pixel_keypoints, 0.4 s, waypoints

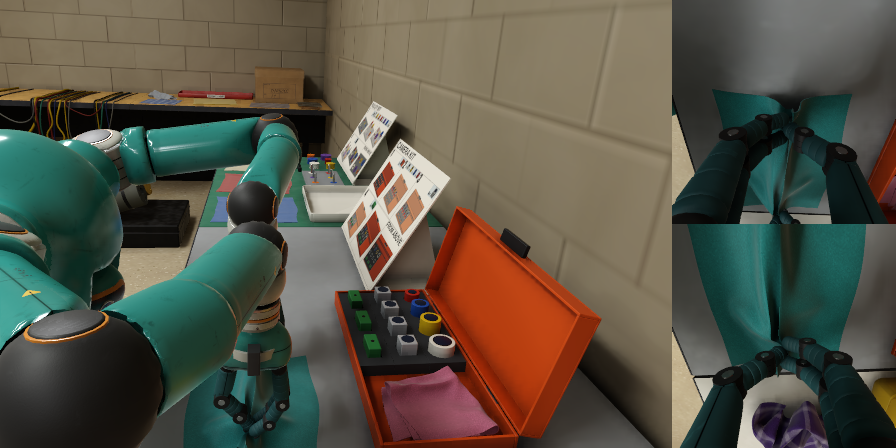R -106 253 667, -6 94 34, 99 1 15, 0, tips 0 -6 145, 12 6 147, -12 2 145. L -133 194 828, -5 94 33, 99 0 15, 0, tips 0 8 145, 12 -3 146, -12 -3 146. Base. Camera 518, 5 -94 -34

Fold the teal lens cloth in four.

R418669500409790500425789500t500519488i500483491m500486493 L416577499425678500409679499t500480489i500514493m500517491 B500500500
